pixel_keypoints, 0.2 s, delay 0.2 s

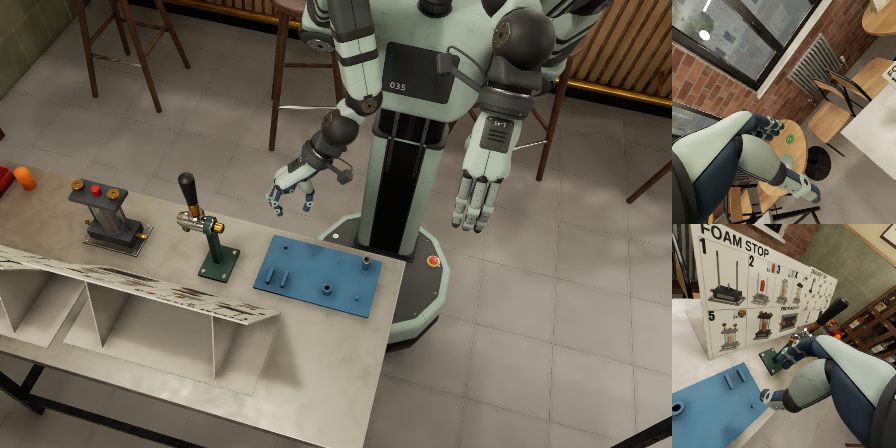R -88 -32 1124, -1 74 67, -99 9 -11, 41, tips 12 13 104, 20 66 105, 5 66 105, -9 34 55. L 174 -42 737, -4 57 82, 27 -79 56, 81, tips 13 10 103, 18 -89 104, 3 -89 105, -11 -90 102. Base. Camera 1126, 4 -57 -82

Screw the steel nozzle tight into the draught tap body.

R487441558509492561488520543t499499500i500500500m500500500r500500500 L652357500633411500623496500 B500500500
